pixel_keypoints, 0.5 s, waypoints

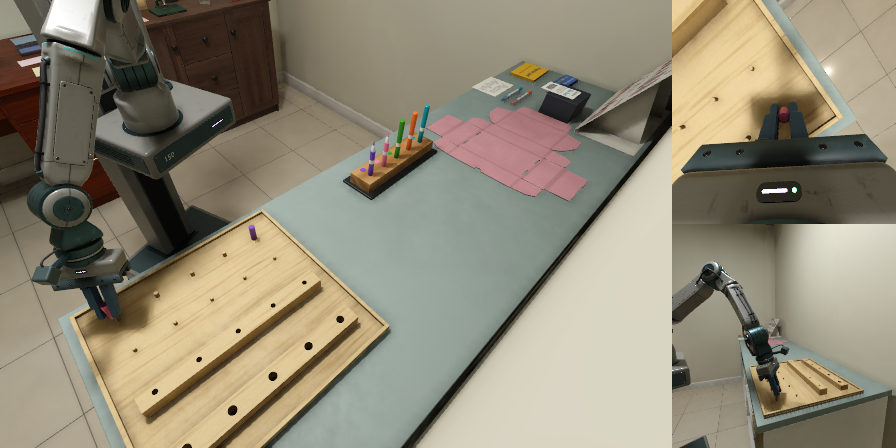R -433 165 662, 4 89 46, -98 11 -13, 13. Camera 657, 2 -68 -73

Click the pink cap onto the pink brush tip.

R258513471287596472276598474
